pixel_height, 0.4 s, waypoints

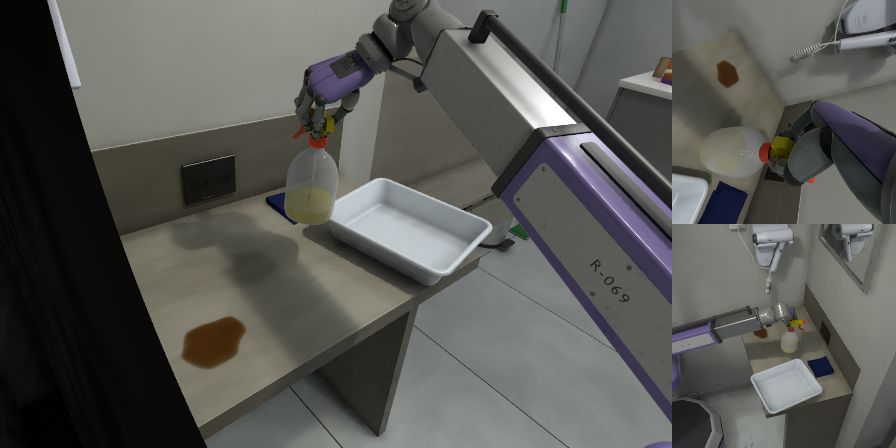R -5 266 710, -24 91 35, -83 -1 -56, 15, tips 16 28 122, 25 56 122, 5 59 122, -12 59 119, -27 57 107. Camera 534, 5 54 84, 100 -9 0

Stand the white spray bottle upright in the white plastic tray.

R379133264500501499486t503538481i494483493m500490495r500494498l500499500
